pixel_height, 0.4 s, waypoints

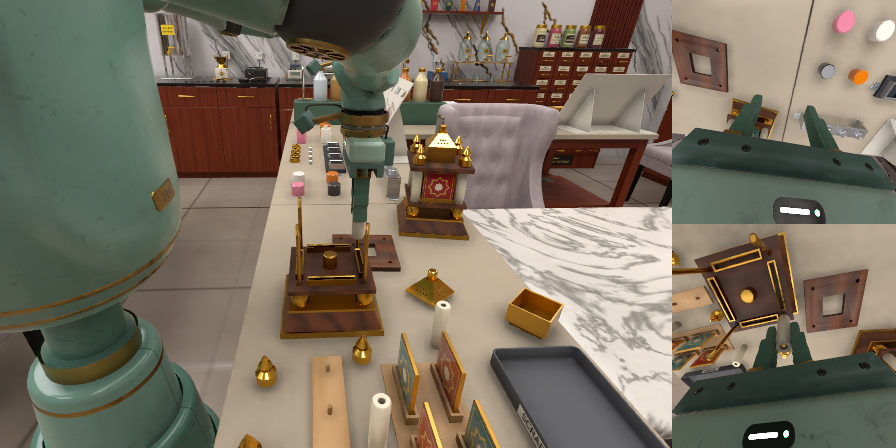R 40 240 531, 0 100 0, -7 0 100, 18. L 35 185 860, 0 100 0, 0 0 100, 59. Base. Camera 386, 1 44 90, 100 -2 0

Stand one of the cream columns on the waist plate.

R358216136500500500495 L349129201 B500500500
